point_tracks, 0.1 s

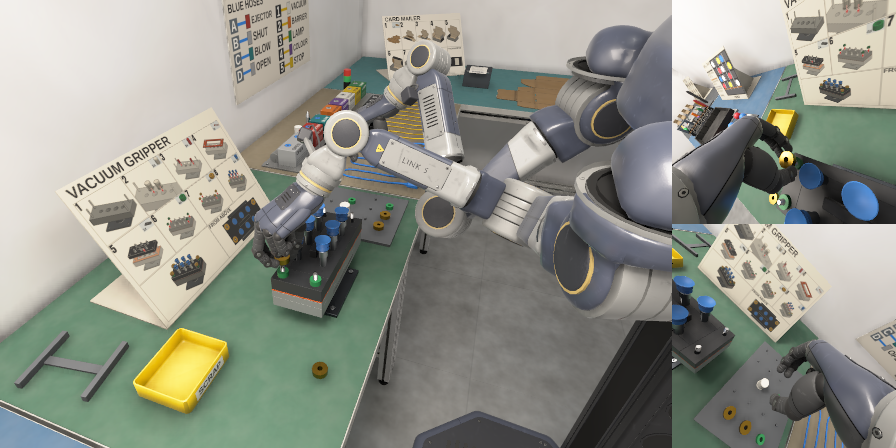R 66 -154 948, -1 82 57, -98 -12 16, 32, tips 15 23 124, 24 70 125, 7 70 126, -10 40 66, -21 39 60. L -93 53 721, -1 82 57, 89 -25 37, 19, tips 16 -29 124, 24 -62 125, 6 -63 125, -10 -43 56, -22 -42 51. Base. Camera 1411, 0 -82 -57
0: (367.0, 102.2, 0.879)
1: (375.8, 155.8, 0.944)
2: (352.7, 153.5, 0.952)
3: (0.015, 0.023, 0.124)
4: (0.024, 0.070, 0.125)
5: (0.007, 0.070, 0.126)
6: (-0.010, 0.040, 0.066)
7: (-0.021, 0.039, 0.060)
10: (275.7, 193.9, 0.652)
11: (291.5, 250.9, 0.728)
12: (270.1, 257.3, 0.714)
13: (0.016, -0.029, 0.124)
14: (0.024, -0.062, 0.125)
15: (0.006, -0.063, 0.125)
16: (-0.010, -0.043, 0.056)
17: (-0.022, -0.042, 0.051)
base: (0.000, 0.000, 0.000)

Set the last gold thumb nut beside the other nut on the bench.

0: (367.0, 102.3, 0.879)
1: (375.8, 155.8, 0.944)
2: (352.7, 153.5, 0.952)
3: (0.015, 0.024, 0.124)
5: (0.007, 0.071, 0.126)
6: (-0.010, 0.040, 0.065)
10: (275.5, 194.0, 0.650)
11: (287.4, 252.5, 0.723)
12: (274.2, 256.3, 0.714)
13: (0.016, -0.042, 0.120)
14: (0.023, -0.057, 0.124)
15: (0.006, -0.056, 0.122)
